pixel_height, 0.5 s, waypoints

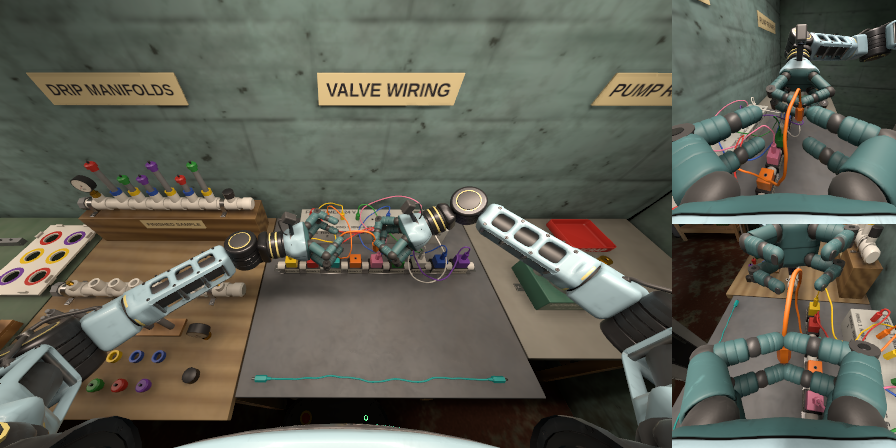R 87 440 309, -86 49 -13, -14 2 99, 0, tips 18 -7 107, 19 7 107, -19 4 107, -19 -4 107. L 16 406 323, 98 0 20, 20 0 -98, 38, tips 19 27 112, 19 -27 111, -19 -27 112, -19 27 112. Base. Head 0 49. Camera 649, 0 75 66, 100 0 0

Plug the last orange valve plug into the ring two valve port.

R366240224501497508500t500511491i500484485m500483484r500517484 L344234243499500501501t500500500i500500500m500500500r500501500 B500500500 E496501
